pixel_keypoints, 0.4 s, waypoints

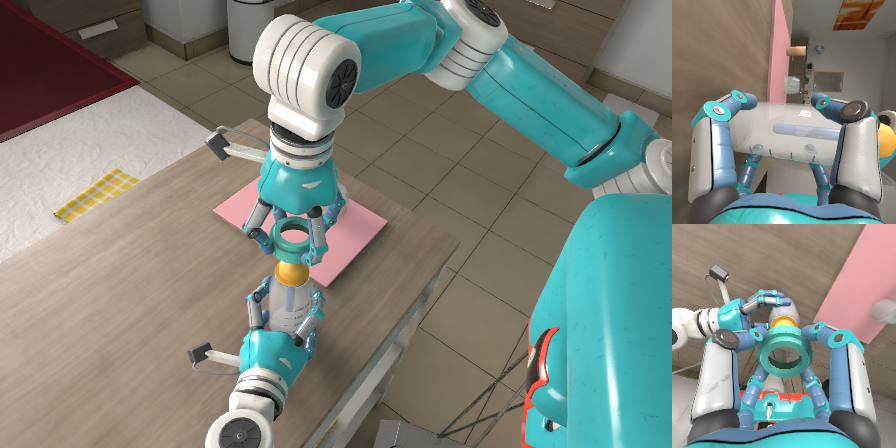R -49 14 544, -12 68 73, 85 -30 42, 52, tips 0 -32 123, 33 0 123, 0 34 123, -32 0 123. L -64 115 649, 16 -57 81, -58 -72 -39, 76, tips 0 46 123, 45 0 123, 0 -44 123, -43 0 123. Base. Camera 611, 12 -67 -73

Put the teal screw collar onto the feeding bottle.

R463418528436544528477519520t500510497i486500496m500486496r514500496 L429730500434593504471649495t501483497i466494490m510534489r524493494 B499500500
